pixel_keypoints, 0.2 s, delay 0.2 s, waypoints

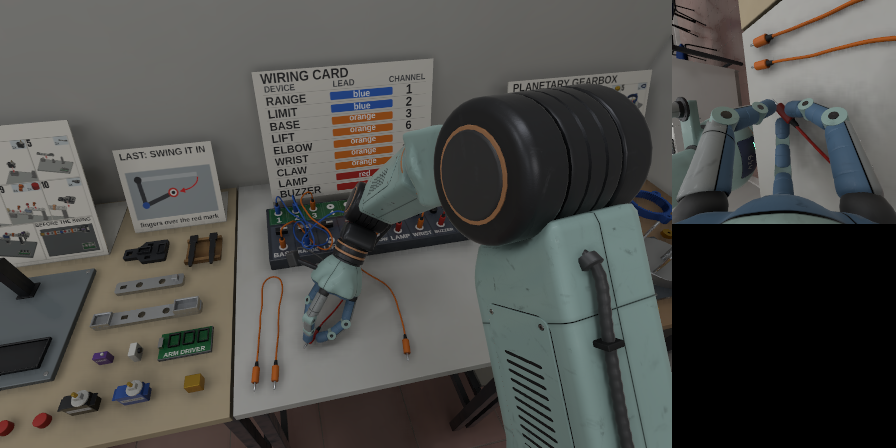R -40 200 599, -40 91 11, 41 7 91, 13, tips 0 -19 146, 12 3 144, -12 5 145. Base. Camera 598, 0 -70 -72

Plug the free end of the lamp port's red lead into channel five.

R501546456475638489481633470t500500500i490500496m511499495 B499500500
